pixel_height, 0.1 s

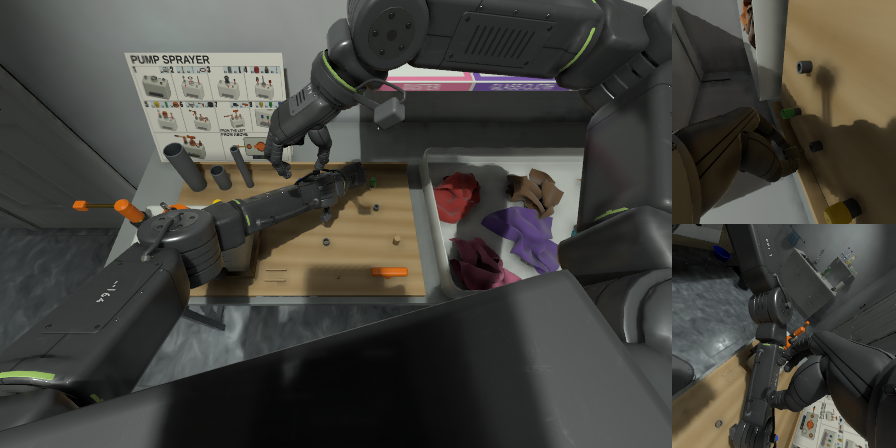R -49 307 263, -1 100 -1, -99 -1 -16, 34, tips 13 16 104, 20 63 105, 5 63 106, -8 33 56, -18 33 50. L 39 611 485, -13 67 73, -98 0 -18, 5, tips 13 -26 104, 13 -50 105, 5 -37 55, -8 -34 49, -18 -33 45. Base. Head -15 61. Camera 681, 0 88 48, 100 0 0

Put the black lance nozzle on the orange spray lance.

R301165375500500500501t500500500r500500500l500500500 L349174077499500499495t501489497i502511496m500500498r500499499l500499499 B500500500
